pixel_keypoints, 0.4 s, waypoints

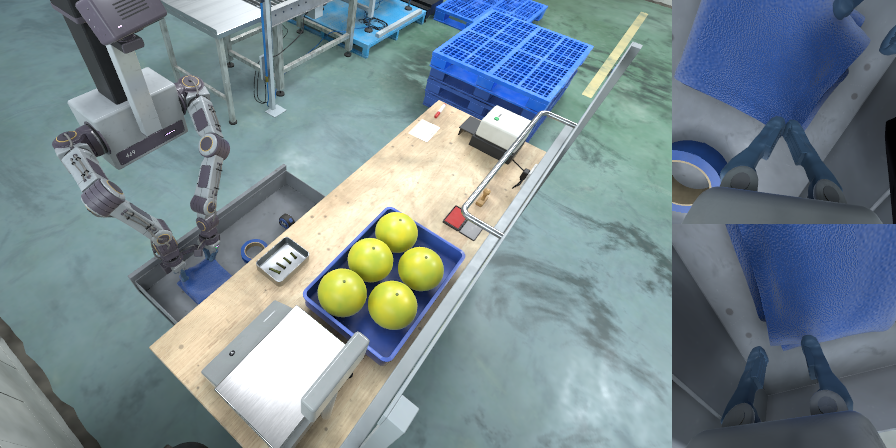R -579 185 1413, -3 64 77, 75 52 -40, 38. L -487 129 1470, -15 77 62, -89 -38 26, 0. Base. Camera 2069, 7 -61 -79

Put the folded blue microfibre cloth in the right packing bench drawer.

R336546506 L372516516371548516377552514 B500500500
